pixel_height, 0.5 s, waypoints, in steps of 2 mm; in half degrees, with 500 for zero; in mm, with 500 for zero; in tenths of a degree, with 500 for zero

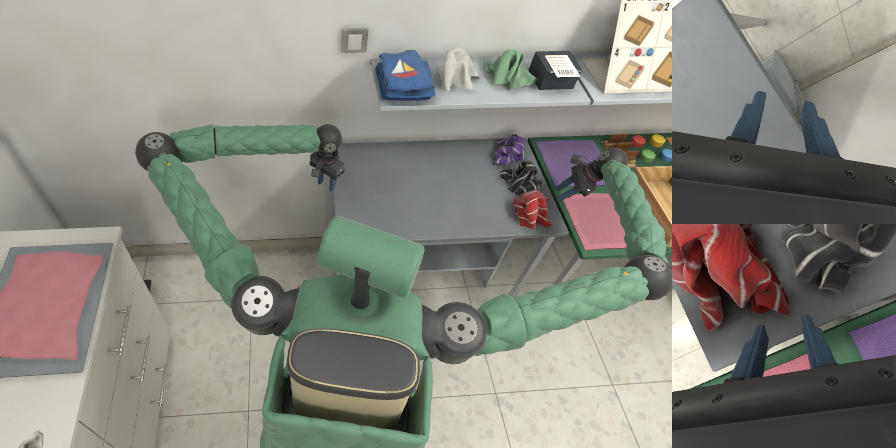R 855 1325 1181, -47 88 9, 14 -3 99, 38. L 7 1257 1139, 0 100 0, -79 -1 61, 40. Base. Camera 2120, 2 79 61, 100 -3 0

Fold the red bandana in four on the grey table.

R552196384517473513500 L325183431
